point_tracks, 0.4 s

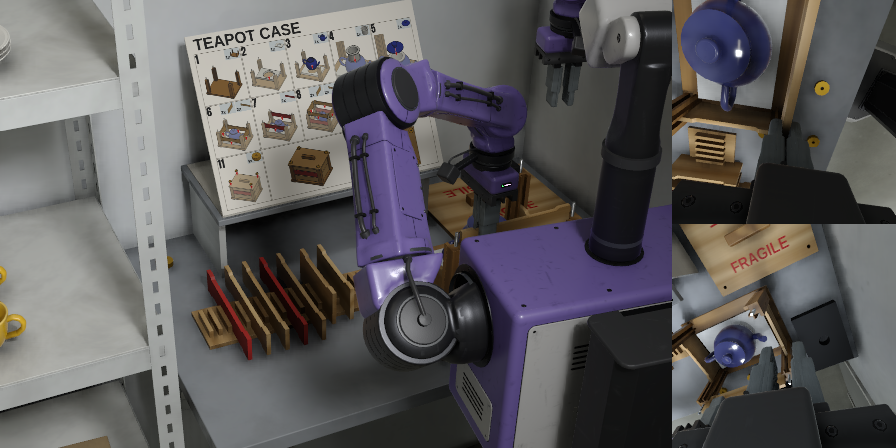R 384 -218 1877, -1 84 54, 98 -10 17, 18. L 240 7 1770, 0 84 54, 41 49 -77, 6. Base. Camera 1133, 1 -84 -54
0: (567.9, 30.2, 1.812)
1: (548.6, 96.7, 1.874)
2: (569.6, 95.0, 1.880)
10: (489.7, 162.7, 1.705)
11: (487.9, 231.5, 1.760)
12: (479.7, 223.5, 1.780)
base: (0.000, 0.000, 0.000)

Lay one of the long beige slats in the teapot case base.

0: (567.7, 30.2, 1.812)
1: (548.5, 96.7, 1.874)
2: (569.4, 95.0, 1.880)
10: (486.0, 208.6, 1.750)
11: (483.4, 273.4, 1.806)
12: (477.2, 267.1, 1.822)
